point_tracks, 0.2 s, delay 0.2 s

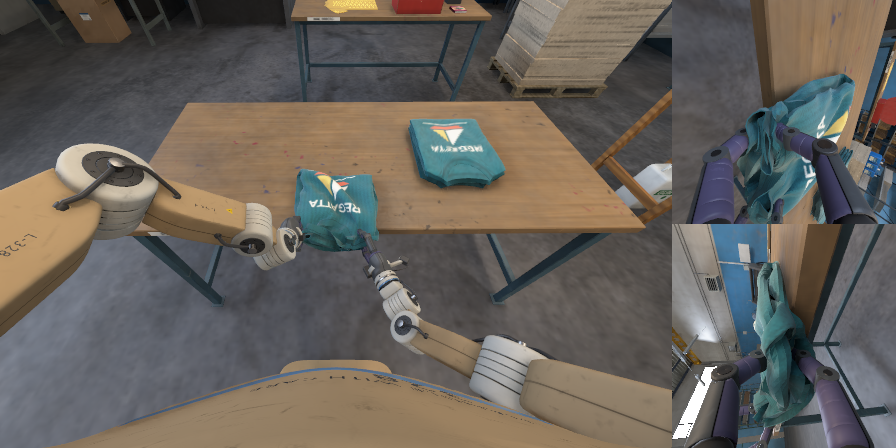R 75 40 755, -35 -67 66, 5 69 72, 4, tips 0 -17 147, 0 4 148. L -104 12 732, 8 -17 98, -1 -99 -17, 3, tips 0 -6 143, 0 -25 145. Base. Head 0 54. Camera 645, 0 -59 -81
0: (378.2, 267.7, 0.676)
1: (360.0, 233.7, 0.746)
2: (359.9, 239.0, 0.764)
3: (0.000, -0.017, 0.147)
4: (0.000, 0.004, 0.148)
10: (288.4, 236.2, 0.614)
11: (299.1, 223.3, 0.730)
12: (299.4, 231.0, 0.734)
13: (0.000, -0.006, 0.143)
14: (0.000, -0.025, 0.145)
base: (0.000, 0.000, 0.000)
head: (-0.002, 0.941)

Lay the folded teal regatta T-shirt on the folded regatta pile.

0: (378.5, 265.8, 0.670)
1: (360.4, 232.6, 0.743)
2: (360.3, 237.0, 0.757)
3: (0.000, 0.011, 0.133)
4: (0.000, -0.034, 0.121)
10: (288.1, 235.2, 0.611)
11: (298.8, 222.9, 0.727)
12: (299.1, 229.7, 0.730)
13: (0.000, -0.022, 0.132)
14: (0.000, 0.005, 0.132)
head: (-0.003, 0.941)
